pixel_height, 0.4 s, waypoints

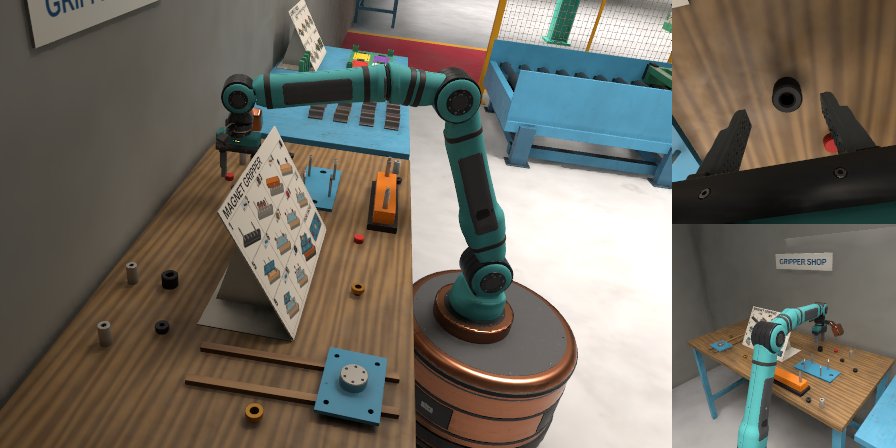R -193 673 1329, 0 100 0, -100 0 9, 67. Base. Camera 745, 6 52 85, 99 -11 0

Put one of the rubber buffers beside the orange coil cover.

R237175064500500500500 B500500500
